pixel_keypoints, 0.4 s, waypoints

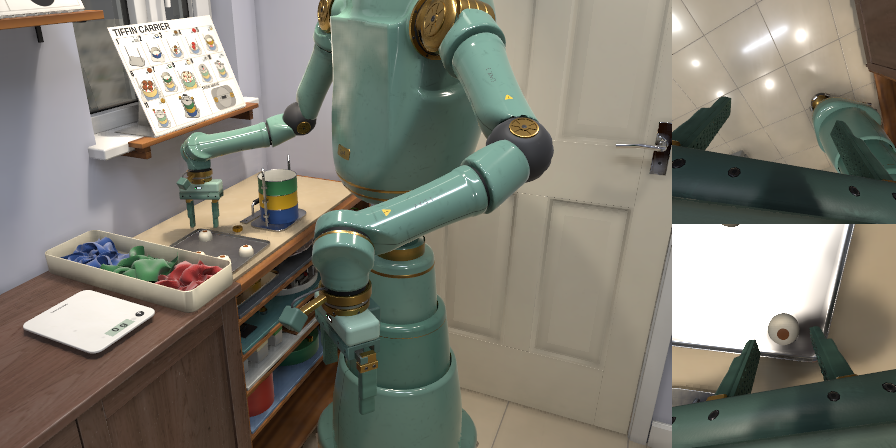R -370 -3 1659, 2 96 30, -100 -1 10, 56. L 16 217 832, 3 92 40, -41 -35 84, 110. Base. Camera 1489, -3 -92 -40

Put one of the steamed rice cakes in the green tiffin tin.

R366452505382513506356513505 L509619500492691500531770500 B500500500
